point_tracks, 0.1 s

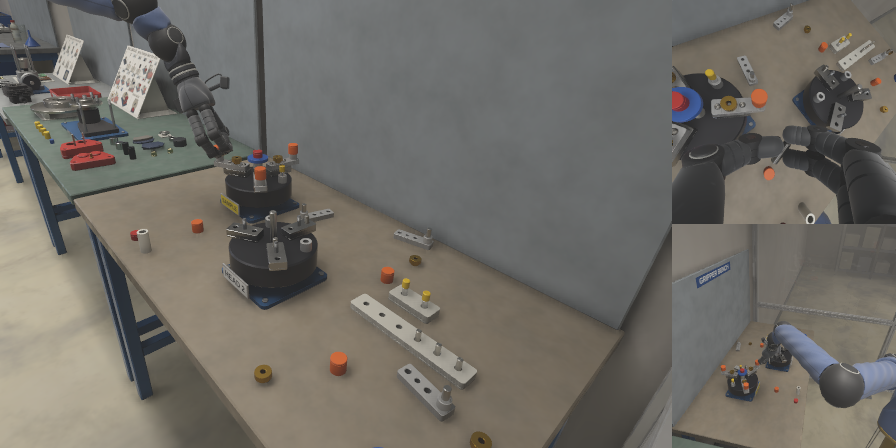R -258 -163 967, 41 88 26, 1 28 -96, 0, tips 0 -12 158, 15 8 158, -15 10 159. Base. Camera 540, 5 -88 -48
0: (199.1, 104.2, 0.935)
1: (225.4, 152.5, 0.977)
2: (223.4, 153.6, 0.957)
3: (0.000, -0.012, 0.158)
4: (0.015, 0.008, 0.158)
5: (-0.015, 0.010, 0.159)
base: (0.000, 0.000, 0.000)

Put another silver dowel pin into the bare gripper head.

0: (200.1, 117.2, 0.935)
1: (233.3, 160.9, 0.953)
2: (230.1, 161.2, 0.934)
3: (0.000, -0.011, 0.157)
5: (-0.015, 0.007, 0.158)
